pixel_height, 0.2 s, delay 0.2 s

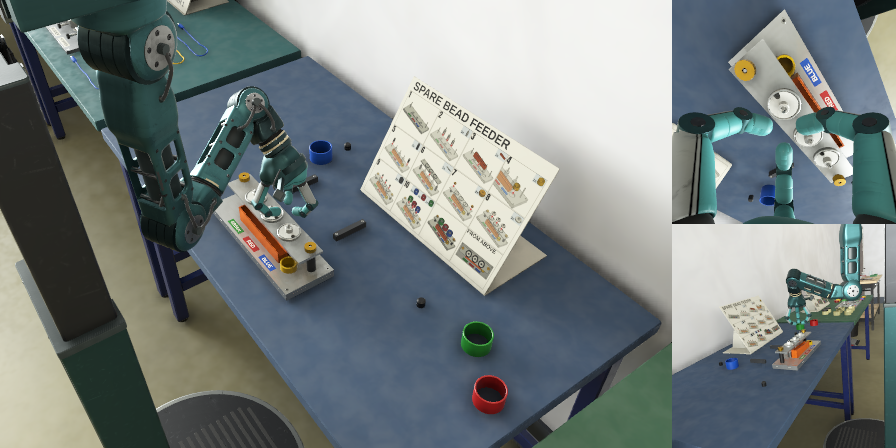R -114 939 1037, 0 100 0, -85 0 53, 28, tips 0 -22 136, 20 11 137, -19 11 136. Base. Camera 1078, -1 69 73, 100 1 0

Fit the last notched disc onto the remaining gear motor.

R287217120500491500499t500500500i500500500m500500500 B500500500
